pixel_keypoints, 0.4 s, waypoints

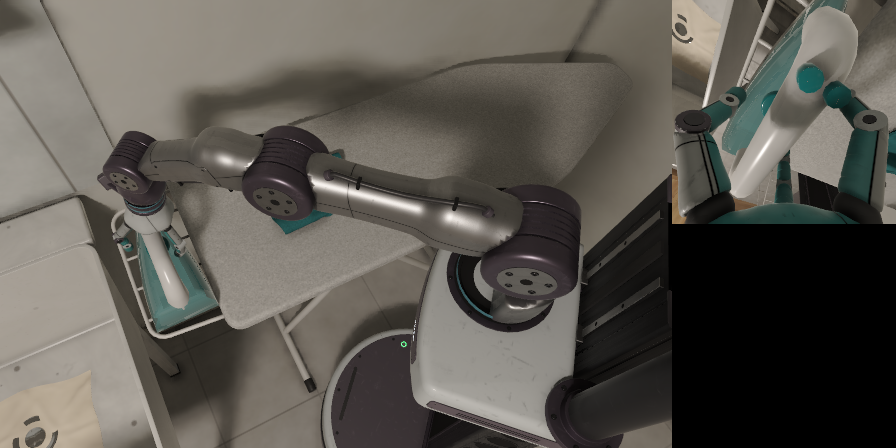R -310 21 910, -17 46 87, 88 -34 35, 80, tips 0 -47 123, 40 23 123, -40 23 123. Camera 1782, 6 -49 -87

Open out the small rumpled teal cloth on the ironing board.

R309455478298520485341497476t500513500i489494500m511494500
